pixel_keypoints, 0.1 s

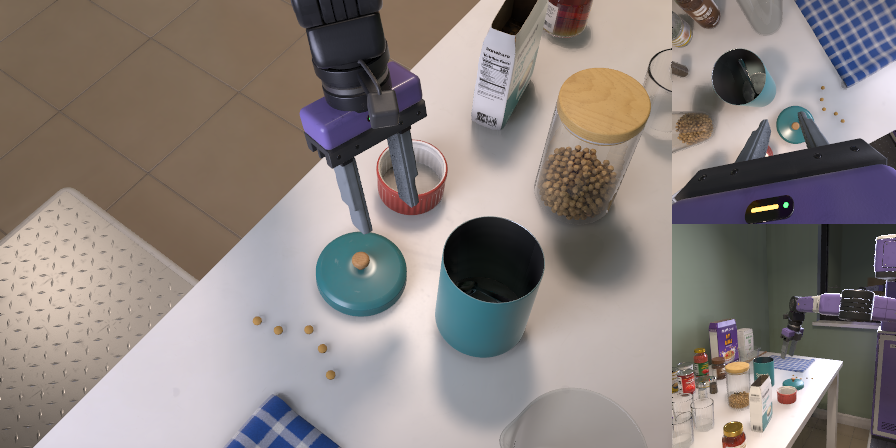R 51 -19 876, 21 72 66, -83 48 -27, 48. Camera 891, -4 -55 -84

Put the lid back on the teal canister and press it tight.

R505355540551464537500508537
